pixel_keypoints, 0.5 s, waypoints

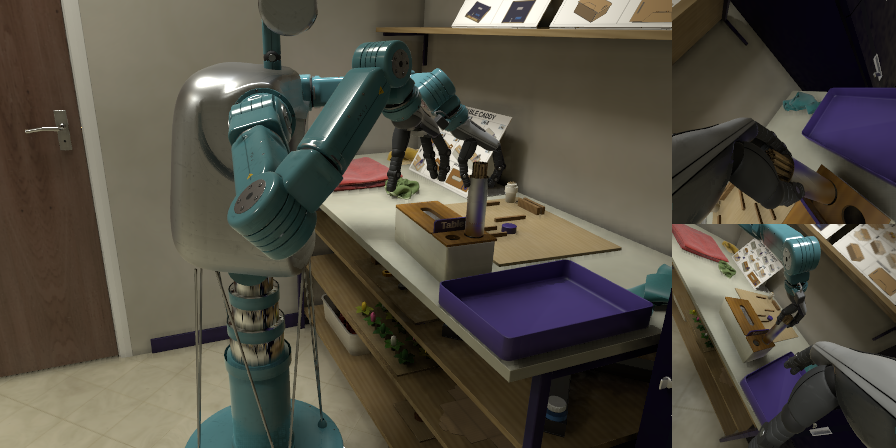R 137 -78 945, 0 94 34, 76 -22 62, 96, tips 15 -12 123, 21 106 124, 4 106 125. L 313 -94 1192, 2 93 35, -100 3 -2, 35, tips 15 -21 124, 21 -70 126, 3 -71 125. Base. Camera 1375, 0 -94 -34

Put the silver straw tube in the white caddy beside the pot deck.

R581327500t500500500i500500500m500500500 L643388515630468514649467514t501485497i499511498m500506499 B500500500
